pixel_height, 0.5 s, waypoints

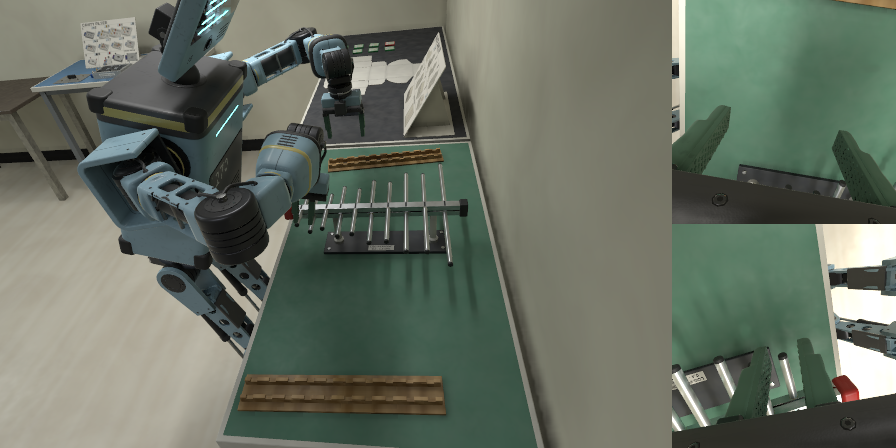R -157 622 833, -18 98 2, -98 -18 13, 24. L -43 595 1205, 1 100 -1, 99 -1 -13, 90. Base. Camera 808, -8 61 79, 99 12 0

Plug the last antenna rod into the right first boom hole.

R311241208498500483542 L345132212500498500500 B500500500
